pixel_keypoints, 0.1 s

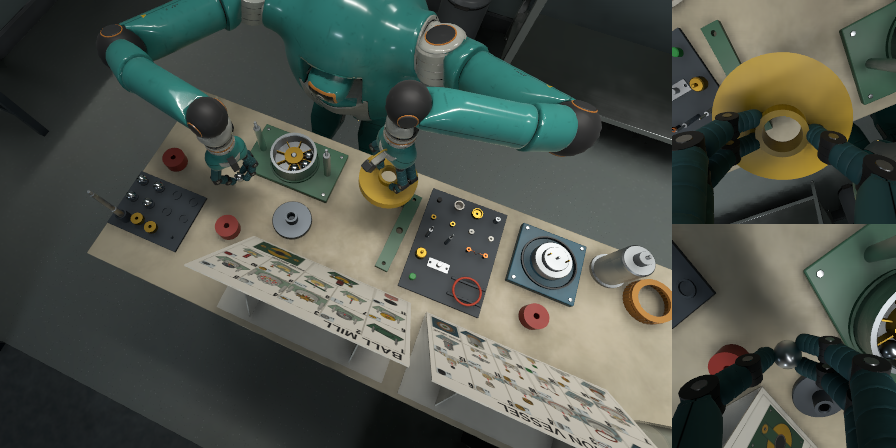R -234 -113 906, -1 34 94, 82 -54 20, 16, tips 0 -16 145, 12 18 146, -12 17 146. L 114 -108 819, 0 34 94, -60 -75 27, 36, tips 0 27 145, 12 -26 146, -12 -27 146. Base. Camera 917, 0 -34 -94

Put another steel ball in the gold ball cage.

R407379503415423504422416501t500512495i500490496m500492497 L560379499545413497558434502t500476491i500520493m500520493 B500500500
